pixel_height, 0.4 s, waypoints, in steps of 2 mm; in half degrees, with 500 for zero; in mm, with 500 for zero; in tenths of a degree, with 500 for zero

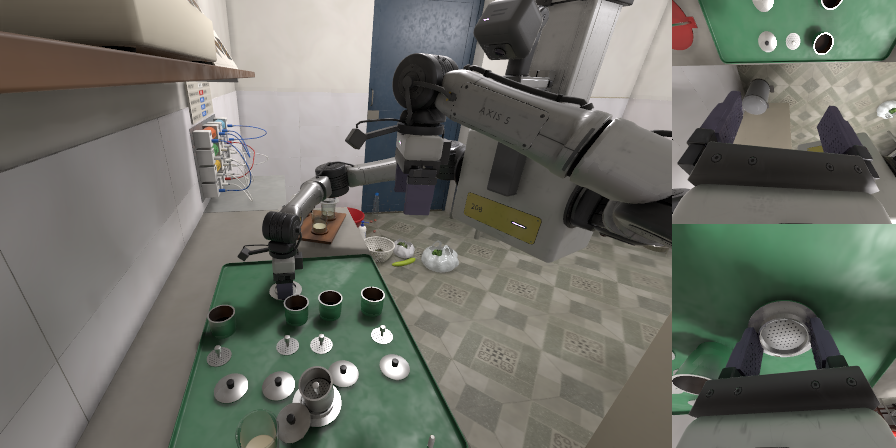R -124 504 669, 0 100 0, -16 0 99, 59. L 131 177 489, 0 100 0, 4 0 100, 94. Base. Camera 1329, 1 43 90, 100 -2 0

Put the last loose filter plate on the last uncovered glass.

R287267431500500500491 L410194576
